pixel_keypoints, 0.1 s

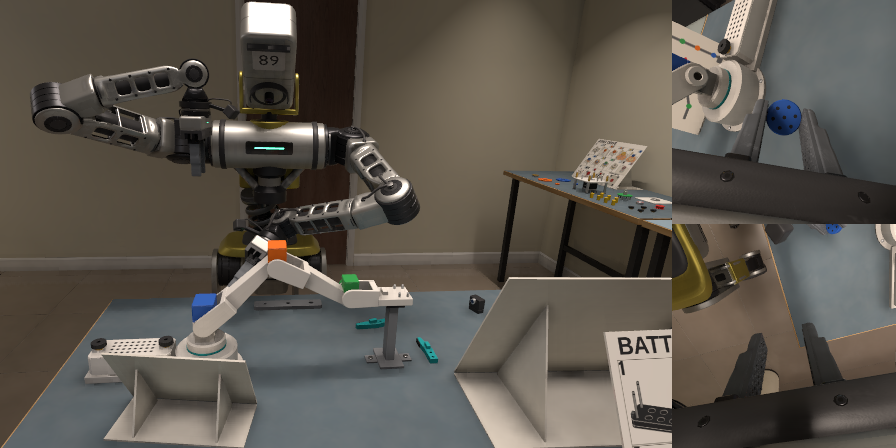R -316 -126 1034, -4 96 28, 8 28 -96, 35. L -229 147 1005, -50 71 -49, -16 48 86, 31. Base. Camera 513, 4 -96 -28

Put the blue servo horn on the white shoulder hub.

R360338500 L423551486391605446391596475 B500500500
